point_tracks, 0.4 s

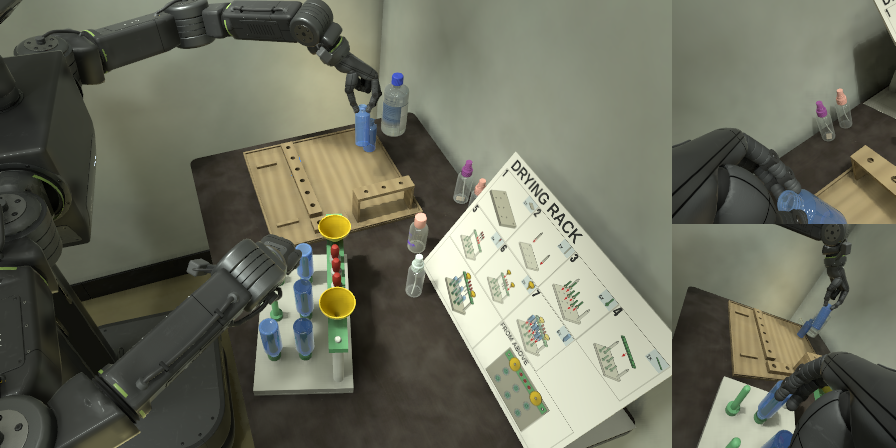R -109 80 850, -11 55 83, 31 -77 55, 46, tips 12 10 105, 20 68 106, 5 69 105, -8 34 55, -18 33 50. L 58 -249 1123, 4 86 51, -98 15 -16, 12, tips 13 -25 104, 20 -49 105, 6 -51 105, -8 -36 49, -18 -34 44. Base. Camera 875, -1 -67 -75
0: (268.0, 233.3, 0.750)
1: (259.5, 290.2, 0.832)
2: (275.3, 256.3, 0.868)
3: (0.012, 0.010, 0.105)
4: (0.020, 0.068, 0.106)
5: (0.005, 0.069, 0.105)
6: (-0.008, 0.034, 0.055)
7: (-0.018, 0.033, 0.050)
10: (361.0, 48.0, 1.062)
11: (354.8, 106.8, 1.120)
12: (369.4, 105.2, 1.125)
13: (0.013, -0.025, 0.104)
14: (0.020, -0.049, 0.105)
15: (0.006, -0.051, 0.105)
16: (-0.008, -0.036, 0.049)
17: (-0.018, -0.034, 0.044)
base: (0.000, 0.000, 0.000)

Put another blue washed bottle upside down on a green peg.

0: (282.1, 210.1, 0.766)
1: (261.2, 252.8, 0.861)
2: (283.9, 222.1, 0.889)
3: (0.012, 0.009, 0.105)
4: (0.020, 0.069, 0.106)
6: (-0.008, 0.033, 0.054)
10: (346.8, 48.1, 1.094)
11: (346.1, 107.5, 1.116)
12: (355.2, 106.8, 1.120)
13: (0.014, -0.033, 0.102)
14: (0.019, -0.045, 0.104)
15: (0.005, -0.049, 0.104)
